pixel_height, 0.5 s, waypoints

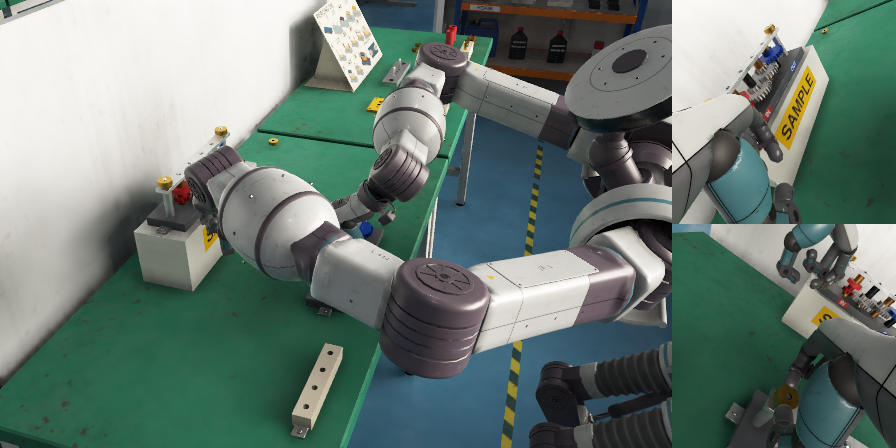R -13 780 1046, -5 100 0, -97 -5 25, 12, tips 25 35 133, 26 78 136, 9 56 79. L -224 722 1045, -3 100 6, 40 7 -91, 16, tips 24 -33 133, 26 -84 135, 9 -54 93. Base. Camera 877, 0 55 84, 100 0 0

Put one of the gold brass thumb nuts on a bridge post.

R329264096501571501488t500508497i502489496m500500500 L220241154t500500500i500500500m500501499 B500500500
